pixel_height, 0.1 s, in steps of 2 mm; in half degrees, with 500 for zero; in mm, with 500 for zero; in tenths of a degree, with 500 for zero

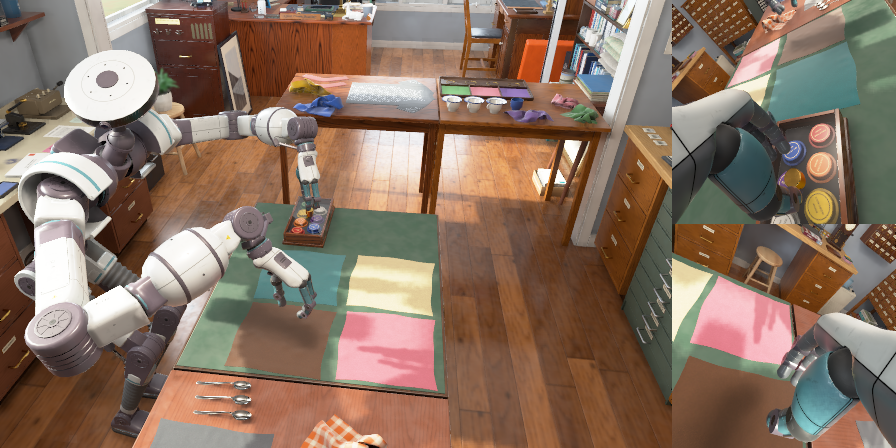R -111 914 1018, 0 100 0, 88 0 -47, 43, tips 21 26 154, 30 90 155, 6 90 154. L -99 944 1589, 1 100 -2, -31 2 95, 46, tips 21 -25 153, 30 -91 155, 6 -92 155. Base. Camera 1849, 0 55 84, 100 0 0

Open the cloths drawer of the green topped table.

R292303467500500500501t500500500i500500500m500500500 L307196460500500500501t500501500i500500499m500500500 B500500500
